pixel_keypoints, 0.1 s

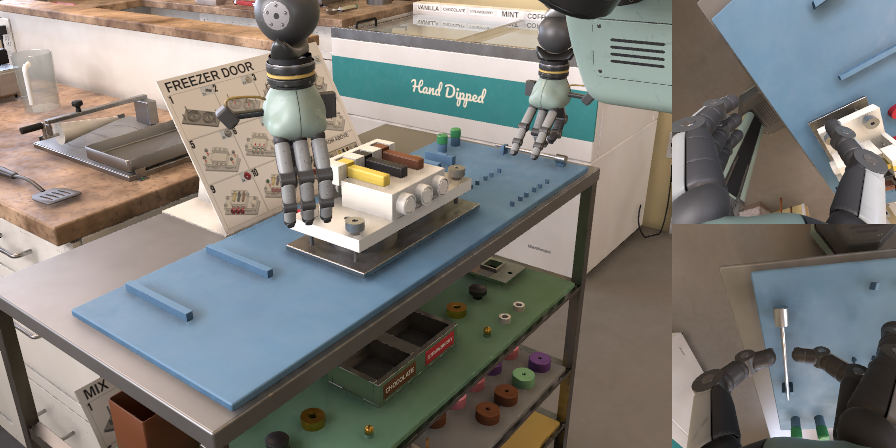R 447 -168 1561, 4 91 42, -66 34 -67, 17, tips 0 -18 129, 23 102 129, 0 17 131, -23 102 129. L -49 -39 963, 4 91 42, -24 -40 89, 98, tips 0 59 145, 23 -58 147, 0 -57 147, -23 -58 147. Base. Camera 566, -4 -91 -42

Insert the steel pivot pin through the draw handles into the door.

R713301501712379502703387500t500500500i500500500m500500500r500500500 L457321500454430502472481498t500500500i500500500m500500500r500500500
